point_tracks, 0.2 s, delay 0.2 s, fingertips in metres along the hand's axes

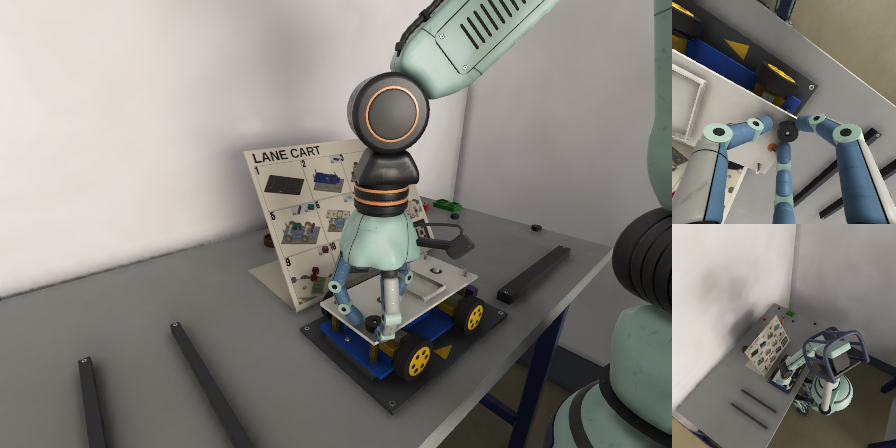R 51 121 425, 1 93 37, -75 25 -61, 32, tips 0 -24 146, 21 12 147, -21 12 147. Base. Camera 360, 0 -93 -37
0: (378.2, 231.1, 0.381)
1: (387.4, 308.7, 0.441)
2: (359.9, 325.5, 0.410)
3 thumb: (0.000, -0.024, 0.146)
4 index: (0.021, 0.012, 0.147)
5 middle: (-0.021, 0.012, 0.147)
base: (0.000, 0.000, 0.000)

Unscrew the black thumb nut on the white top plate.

0: (378.6, 231.7, 0.380)
1: (395.2, 320.1, 0.419)
2: (354.7, 315.5, 0.428)
3 thumb: (0.000, -0.024, 0.147)
4 index: (0.020, 0.012, 0.147)
